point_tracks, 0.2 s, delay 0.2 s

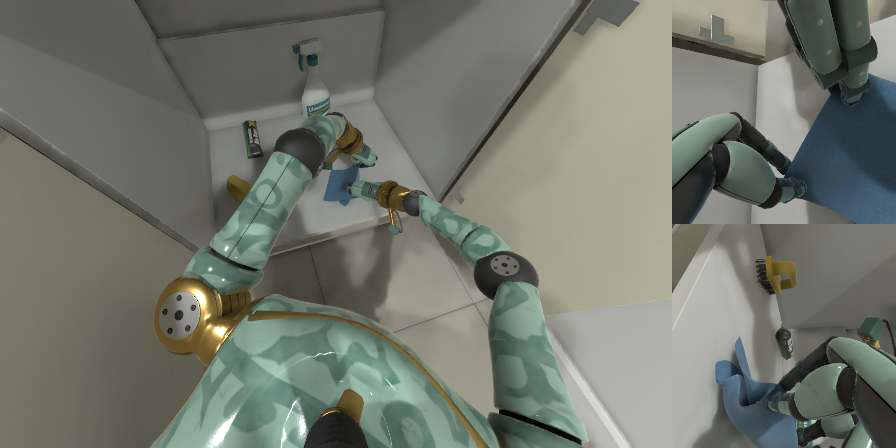R 57 -100 635, -10 -23 97, -95 -28 -17, 0, tips 12 38 104, 13 51 105, 5 38 53. L 73 -177 673, -10 1 100, -97 -23 -9, 0, tips 12 -29 105, 14 -43 105, 5 -38 53. Camera 577, 0 -47 -88
0: (365.0, 192.0, 0.519)
1: (358.4, 189.0, 0.637)
2: (351.8, 186.8, 0.634)
3: (0.012, 0.038, 0.104)
4: (0.013, 0.051, 0.105)
5: (0.005, 0.038, 0.053)
10: (369.0, 150.8, 0.554)
11: (356.0, 163.2, 0.672)
12: (362.3, 164.9, 0.674)
13: (0.012, -0.029, 0.105)
14: (0.014, -0.043, 0.105)
15: (0.005, -0.038, 0.053)

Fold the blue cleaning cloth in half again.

0: (377.0, 193.3, 0.513)
1: (368.5, 188.7, 0.630)
2: (361.9, 186.6, 0.627)
3: (0.015, 0.051, 0.099)
4: (0.016, 0.037, 0.100)
10: (378.1, 153.3, 0.547)
11: (365.2, 162.7, 0.666)
12: (371.8, 164.1, 0.667)
13: (0.014, -0.046, 0.100)
14: (0.017, -0.027, 0.098)
